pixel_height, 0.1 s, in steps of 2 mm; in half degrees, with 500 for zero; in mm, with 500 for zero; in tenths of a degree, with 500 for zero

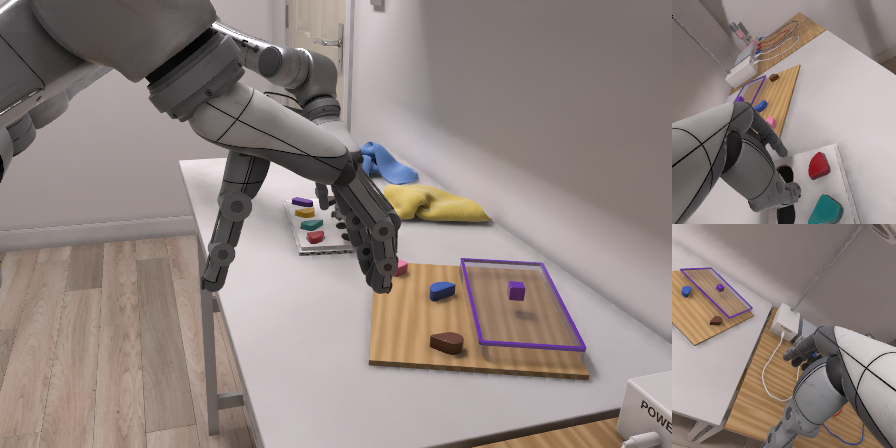R -27 213 446, 0 100 0, 99 0 14, 104, tips 9 -10 133, 25 112 135, 7 113 135, -11 113 131. L 1 369 1011, 1 100 -4, -49 4 87, 22, tips 14 -24 134, 16 -78 135, 7 -47 80, -11 -44 71. Base. Camera 1235, 1 37 93, 100 -2 0

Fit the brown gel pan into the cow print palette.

R293266511500500500500i500500500r500500500 L348219434500509499499t500500500i500500501m500500501r500500499 B500500500
